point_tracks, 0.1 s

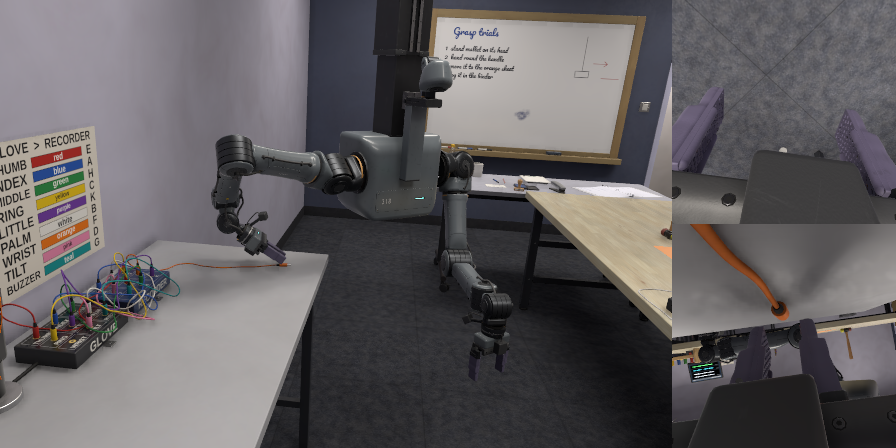R -182 109 1700, 78 56 27, -12 -29 95, 27. L 440 429 1504, -5 96 29, -88 10 -47, 94. Base. Camera 1436, 5 -96 -29
0: (249.7, 236.0, 1.667)
1: (280.0, 258.6, 1.678)
2: (279.7, 253.6, 1.722)
10: (491.2, 333.1, 1.469)
11: (471.0, 374.5, 1.477)
12: (499.9, 365.4, 1.530)
base: (0.000, 0.000, 0.000)

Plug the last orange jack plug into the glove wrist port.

0: (249.7, 239.6, 1.670)
1: (280.0, 262.0, 1.682)
2: (279.6, 257.1, 1.725)
10: (491.1, 333.1, 1.470)
11: (470.9, 374.5, 1.477)
12: (499.8, 365.4, 1.531)
